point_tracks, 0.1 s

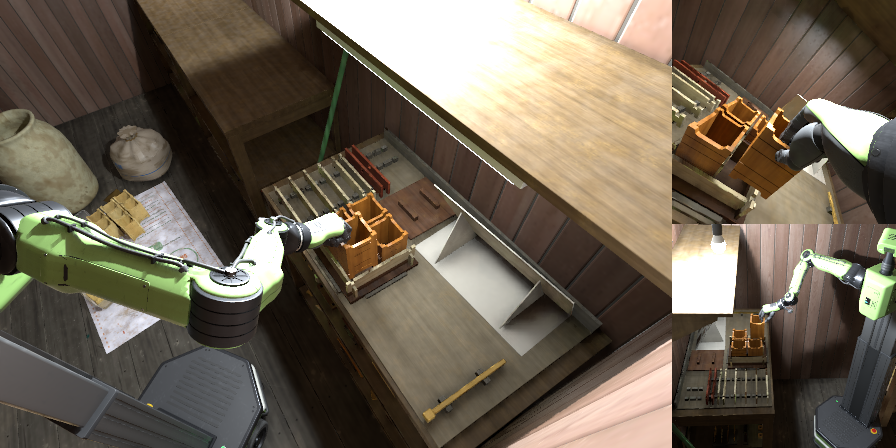R 6 42 974, 36 45 82, 76 -65 2, 2, tips 15 39 124, 20 56 126, 5 55 126, -10 38 58. Base. Camera 1054, -8 -60 -80
0: (318.1, 217.7, 0.876)
1: (333.9, 242.5, 0.974)
2: (340.6, 236.8, 0.974)
3: (0.015, 0.039, 0.124)
4: (0.020, 0.056, 0.126)
5: (0.005, 0.055, 0.126)
6: (-0.010, 0.038, 0.058)
base: (0.000, 0.000, 0.000)

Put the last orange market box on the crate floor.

0: (321.6, 217.8, 0.879)
1: (336.5, 240.6, 0.980)
2: (342.4, 235.3, 0.981)
3: (0.019, 0.067, 0.110)
4: (0.020, 0.038, 0.118)
5: (0.005, 0.040, 0.117)
